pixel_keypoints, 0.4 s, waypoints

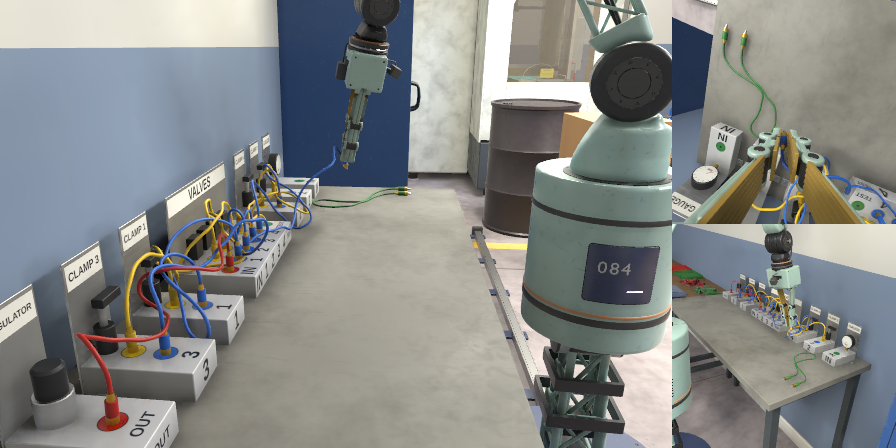R 30 -177 1317, -17 87 46, 6 48 -88, 12. Camera 1249, -1 -95 -31

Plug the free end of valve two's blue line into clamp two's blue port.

R505351558482410540481413547
